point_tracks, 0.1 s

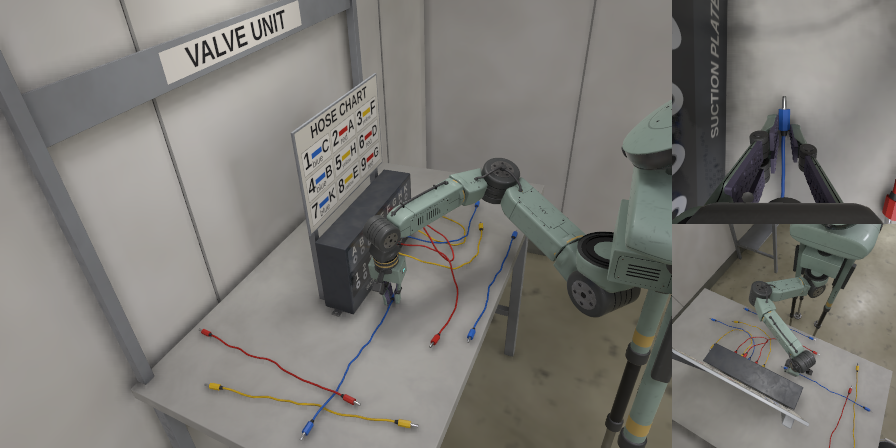R 155 197 1345, 19 71 68, 90 15 -41, 14. Base. Camera 934, -11 -83 -54
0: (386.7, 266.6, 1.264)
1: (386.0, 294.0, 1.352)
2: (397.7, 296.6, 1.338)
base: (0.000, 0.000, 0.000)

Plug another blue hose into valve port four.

0: (386.9, 264.6, 1.261)
1: (388.6, 292.7, 1.347)
2: (395.5, 294.3, 1.338)
